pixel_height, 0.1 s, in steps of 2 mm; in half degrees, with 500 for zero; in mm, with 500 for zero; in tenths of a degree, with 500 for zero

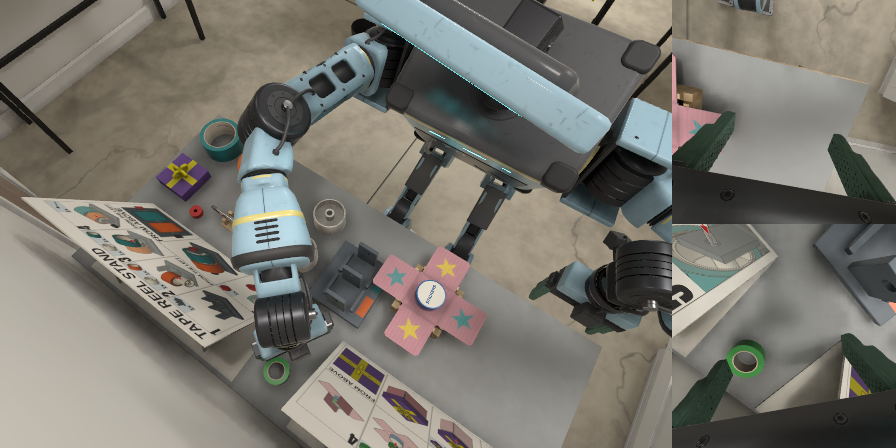R -77 762 108, 0 100 0, 91 0 41, 110. L 395 692 150, 0 100 0, 82 0 -58, 94. Base. Camera 1644, -1 91 42, 100 1 0

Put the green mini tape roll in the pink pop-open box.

R291349435500502500500 L563309476500500500500 B500500500
